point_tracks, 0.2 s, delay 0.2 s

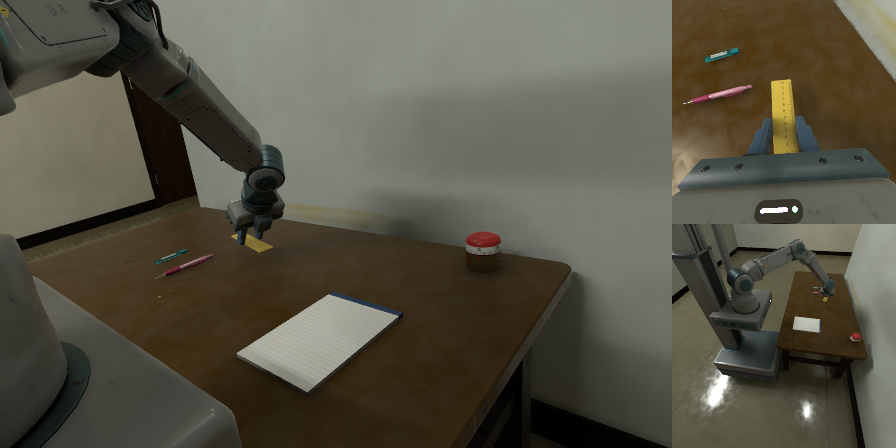R -195 28 953, -28 59 76, 81 -28 51, 33. Camera 807, -13 -94 -31
0: (256.4, 202.0, 0.862)
1: (238.5, 238.7, 0.940)
2: (259.8, 231.7, 0.967)

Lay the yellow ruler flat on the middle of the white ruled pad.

0: (256.5, 202.0, 0.859)
1: (240.9, 238.2, 0.939)
2: (258.4, 232.6, 0.961)
